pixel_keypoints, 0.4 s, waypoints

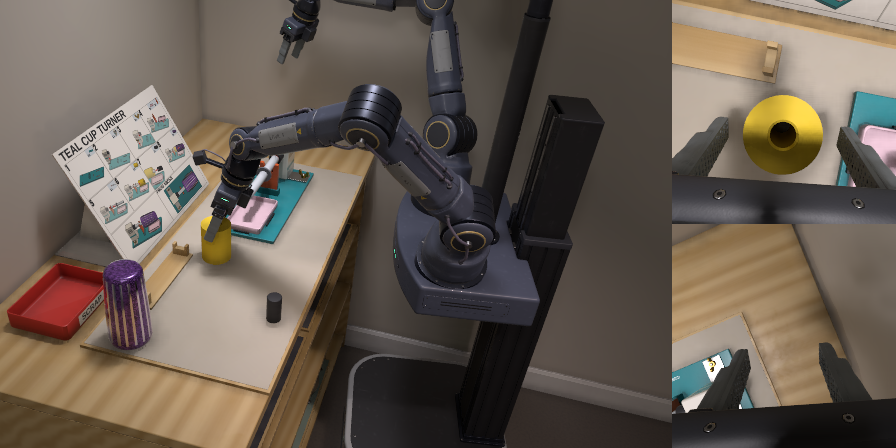R -134 -478 1776, -37 66 65, 53 -43 73, 60. L -267 -2 1400, -42 73 54, 13 -54 83, 96. Base. Camera 892, 9 -83 -55

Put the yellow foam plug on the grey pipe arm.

R466193501 L396457516386496515371537515 B500500500
